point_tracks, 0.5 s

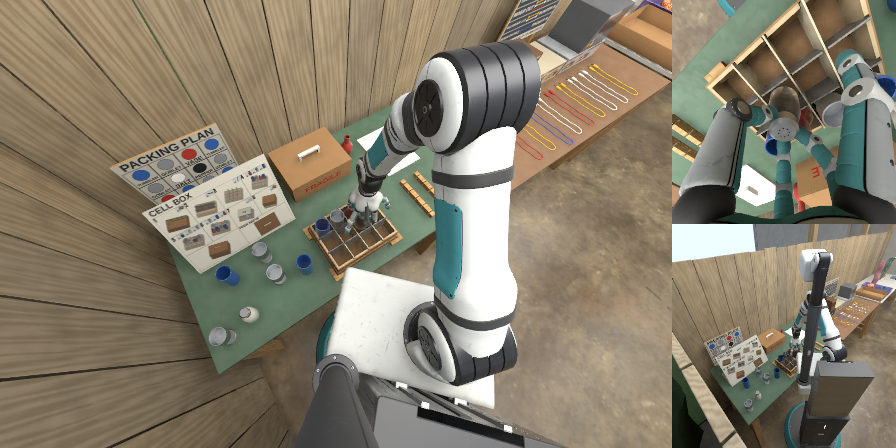R 97 -41 910, 0 43 90, -55 -75 36, 27, tips 0 -26 146, 89 -29 145, 11 17 147, -11 15 147, -89 -29 145. Base. Camera 965, 0 -43 -90
0: (365.8, 193.7, 0.802)
1: (366.0, 216.5, 0.902)
2: (358.2, 206.8, 0.919)
3: (0.000, -0.026, 0.146)
4: (0.089, -0.029, 0.145)
5: (0.011, 0.017, 0.147)
6: (-0.011, 0.015, 0.147)
7: (-0.089, -0.029, 0.145)
base: (0.000, 0.000, 0.000)

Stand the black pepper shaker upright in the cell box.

0: (365.2, 195.6, 0.812)
1: (364.3, 216.3, 0.915)
2: (359.0, 209.7, 0.927)
3: (-0.001, -0.013, 0.140)
4: (0.090, -0.029, 0.145)
5: (0.004, 0.005, 0.139)
6: (-0.005, 0.007, 0.142)
7: (-0.090, -0.029, 0.145)
